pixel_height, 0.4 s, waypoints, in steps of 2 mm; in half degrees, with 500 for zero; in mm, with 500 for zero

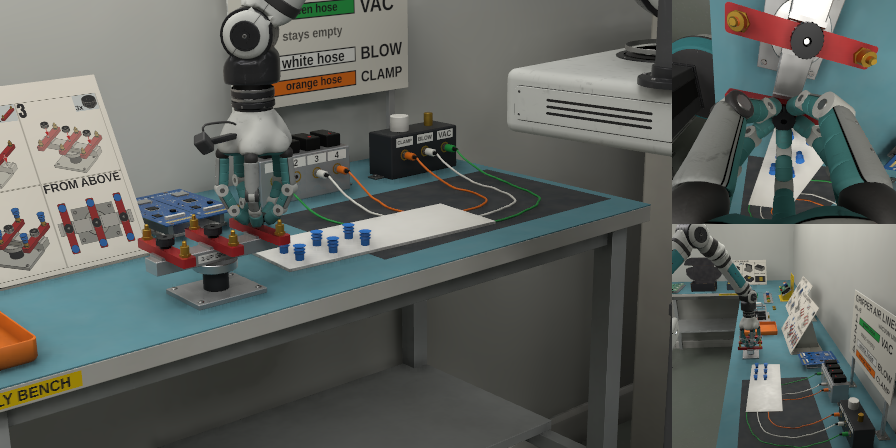R -120 418 1513, 0 100 0, 6 0 100, 19, tips 0 -18 146, 17 -6 147, 10 14 147, -10 14 147, -17 -6 146. Camera 1399, -1 28 96, 100 3 0

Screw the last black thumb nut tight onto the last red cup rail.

R257213490500597500485t500511494i485503492m492489492r506487493l515506491
